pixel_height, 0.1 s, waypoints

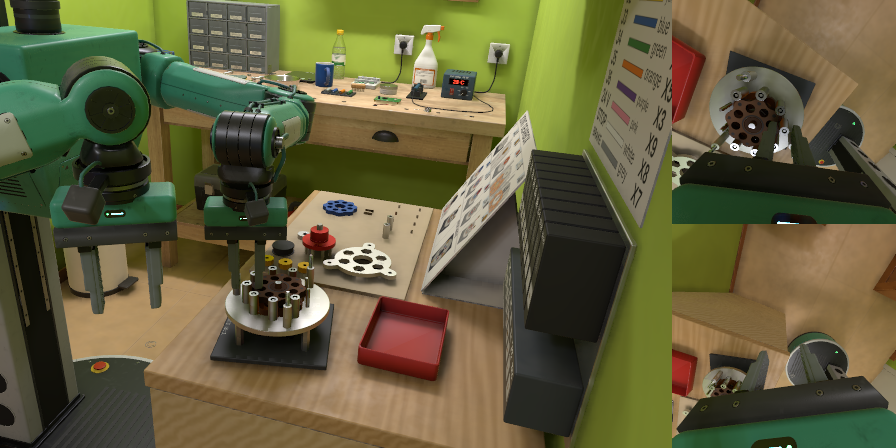R -203 321 501, 0 100 0, -96 0 -28, 46. L -106 408 700, 0 100 0, -99 0 -11, 22. Camera 503, 2 41 91, 100 -6 0

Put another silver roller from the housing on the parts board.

R126296182500500500500 L246278097500500500489
